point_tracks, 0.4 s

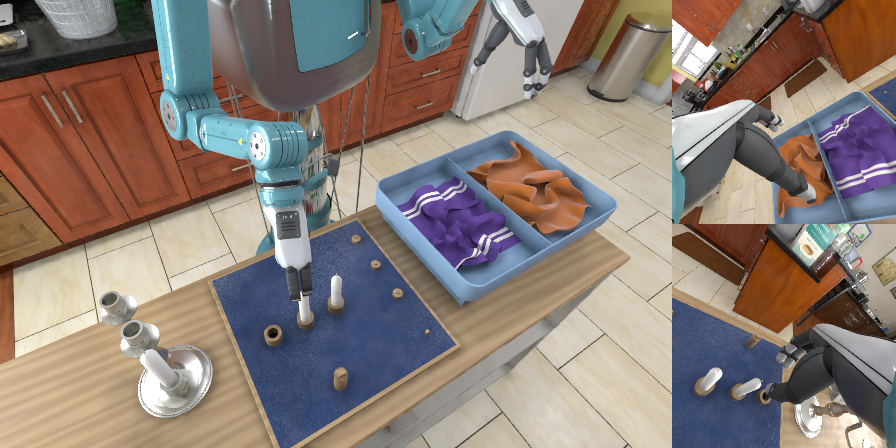R -62 90 624, -2 66 75, 13 75 -65, 35, tips 15 22 125, 23 72 125, 7 72 125. L 311 -271 694, -2 66 75, -69 -55 46, 96, tips 15 12 123, 21 -106 124, 4 -106 125. Base. Camera 713, 2 -66 -75
0: (293.8, 230.5, 0.533)
1: (297.3, 262.8, 0.642)
2: (299.4, 290.7, 0.606)
3: (0.015, 0.022, 0.125)
4: (0.023, 0.072, 0.125)
5: (0.007, 0.072, 0.125)
10: (527.7, 7.9, 0.603)
11: (474.4, 67.0, 0.720)
12: (530.6, 90.0, 0.667)
13: (0.015, 0.012, 0.123)
14: (0.021, -0.106, 0.124)
15: (0.004, -0.106, 0.125)
base: (0.000, 0.000, 0.000)

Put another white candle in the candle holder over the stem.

0: (296.8, 236.9, 0.555)
1: (298.8, 267.4, 0.663)
2: (302.8, 294.3, 0.627)
5: (0.007, 0.073, 0.125)
10: (527.7, 8.0, 0.603)
11: (474.5, 67.2, 0.720)
12: (530.6, 90.2, 0.667)
